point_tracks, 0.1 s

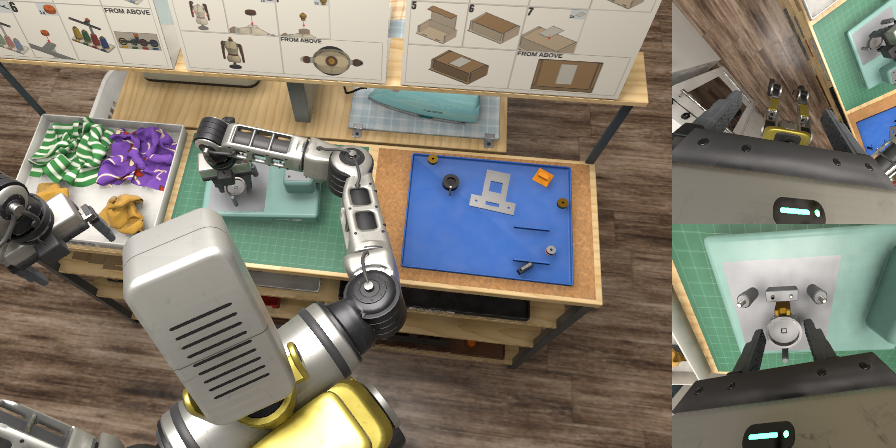R -237 -92 1332, 6 41 91, 99 -14 0, 54. L -414 50 901, 7 41 91, 80 -57 20, 110. Base. Camera 1236, -7 -41 -91
0: (221.8, 157.4, 1.223)
1: (218.5, 186.1, 1.332)
2: (249.7, 181.6, 1.332)
10: (31.7, 223.8, 0.791)
11: (109.4, 230.9, 0.913)
12: (36.6, 278.7, 0.888)
base: (0.000, 0.000, 0.000)

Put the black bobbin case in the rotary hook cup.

0: (220.6, 150.8, 1.198)
1: (217.3, 180.6, 1.307)
2: (249.1, 176.0, 1.307)
10: (31.7, 223.9, 0.791)
11: (109.4, 230.9, 0.913)
12: (36.6, 278.7, 0.888)
